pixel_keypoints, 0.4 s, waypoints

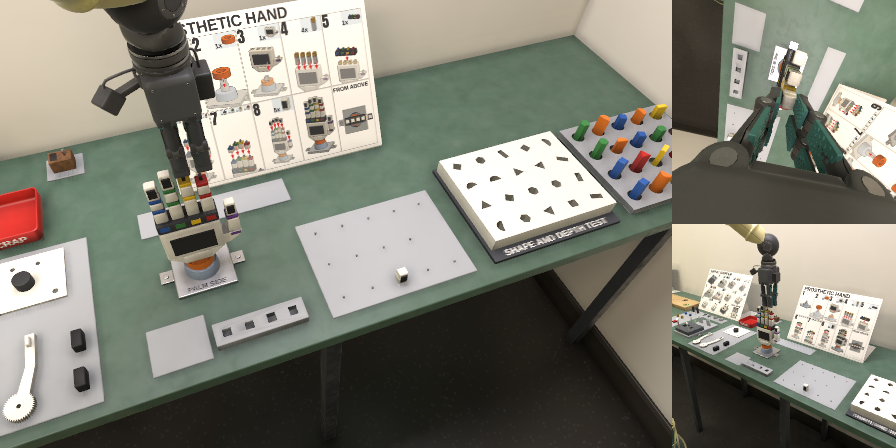R -197 -92 698, -2 62 78, -36 -74 57, 18. Base. Camera 751, 2 -62 -78

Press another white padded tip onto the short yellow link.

R333294511356415513351393507 B500500500
